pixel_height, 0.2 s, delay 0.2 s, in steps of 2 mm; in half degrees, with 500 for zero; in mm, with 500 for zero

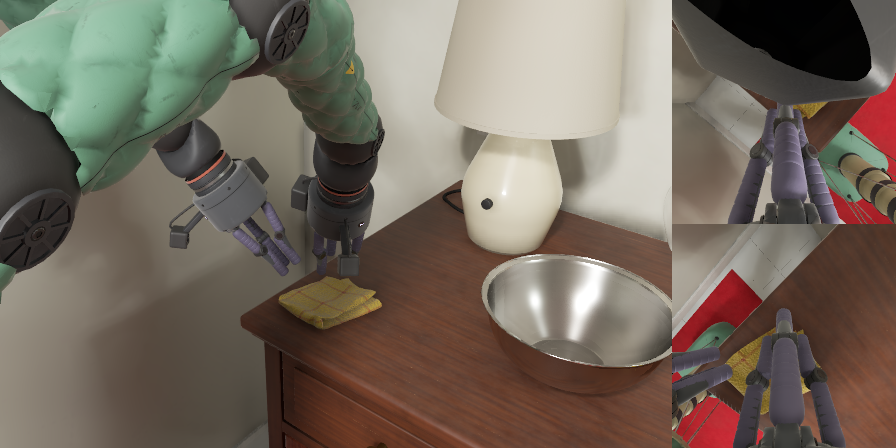R 3 484 804, -6 93 37, 77 -19 60, 28. L -63 467 771, 58 82 0, 42 -29 -86, 12. Camera 1413, 1 47 88, 100 -1 0

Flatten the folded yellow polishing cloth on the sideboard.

R333262462 L284260473500500500500
